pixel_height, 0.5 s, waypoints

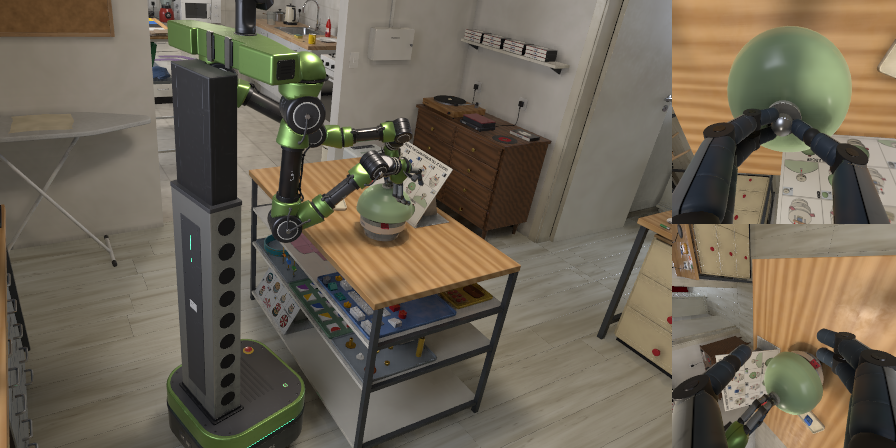R 338 764 1737, 54 78 33, -57 62 -53, 72, tips 0 -45 146, 12 44 147, -12 44 147. L 287 850 2026, 4 100 -8, -37 9 92, 12, tips 0 15 144, 12 -14 146, -12 -14 146. Base. Camera 1093, 4 47 88, 100 -9 0

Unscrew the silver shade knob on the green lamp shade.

R412191328500500500500t500500500i500500500m500500500 L387179244501467501488t500478489i500517493m500517493 B500500500
